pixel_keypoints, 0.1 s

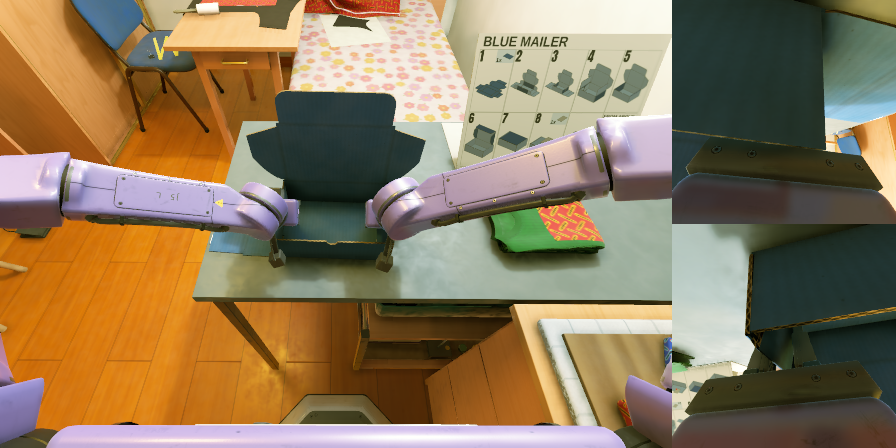R 105 -12 661, 3 4 100, -100 -3 3, 25. L -117 -27 687, 3 -4 100, -100 -3 3, 7. Base. Head 0 55. Camera 572, 0 -58 -82

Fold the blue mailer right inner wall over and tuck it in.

R557493510557493509540492508 L436484512443482510452483510
